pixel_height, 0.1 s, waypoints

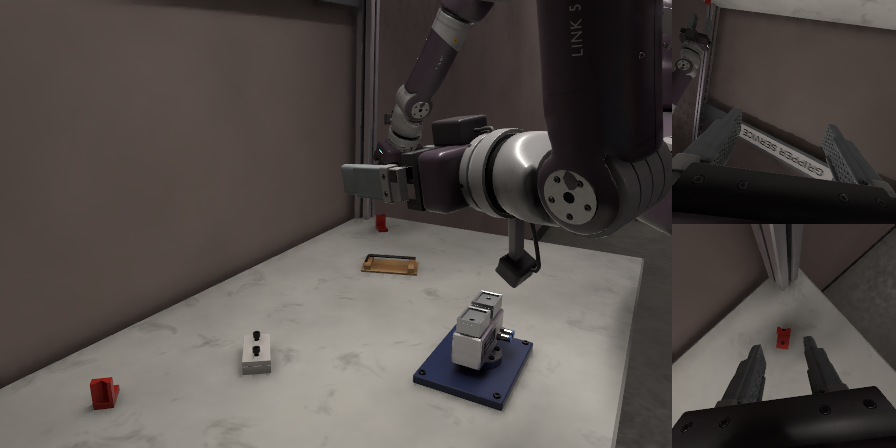R 120 273 1181, -17 90 40, 89 -3 45, 46. L 61 102 530, -51 14 85, -85 10 -52, 94. Base. Camera 378, 0 29 96, 100 0 0

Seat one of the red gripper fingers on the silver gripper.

R383197078509526506500 L396168276500500500500 B500500501
